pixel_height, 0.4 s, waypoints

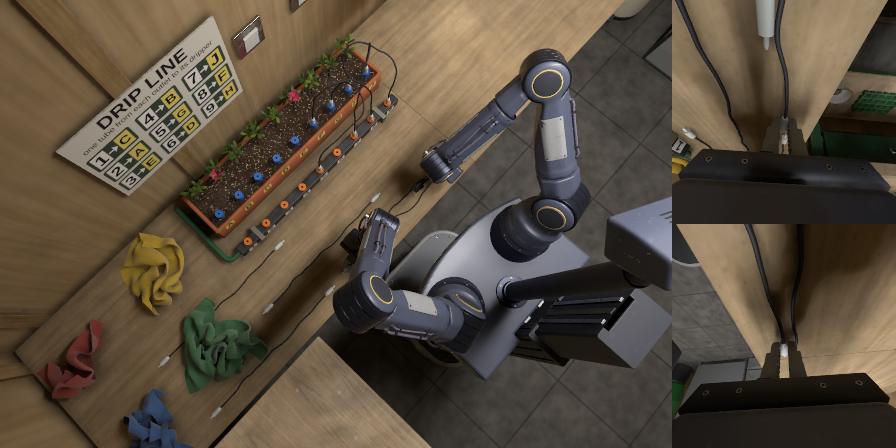R 333 1280 459, 33 87 35, -72 -1 69, 11. L 40 1278 149, -34 87 -35, 73 1 -69, 11. Base. Camera 1307, 0 98 21, 100 0 0

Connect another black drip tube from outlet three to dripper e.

R444158075497508513489 L348253080511496494489 B500500500
